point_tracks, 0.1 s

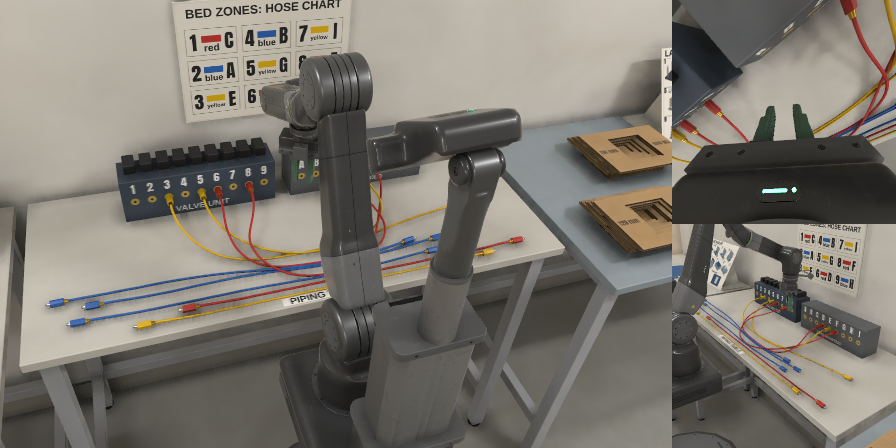R -82 -116 1503, -6 76 65, 98 17 -10, 25. Base. Camera 1006, 6 -76 -65
0: (303.0, 134.0, 1.426)
1: (293.0, 174.2, 1.506)
2: (310.7, 177.1, 1.501)
base: (0.000, 0.000, 0.000)

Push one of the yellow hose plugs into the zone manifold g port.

0: (329.9, 132.6, 1.436)
1: (318.8, 172.1, 1.518)
2: (335.9, 176.2, 1.509)
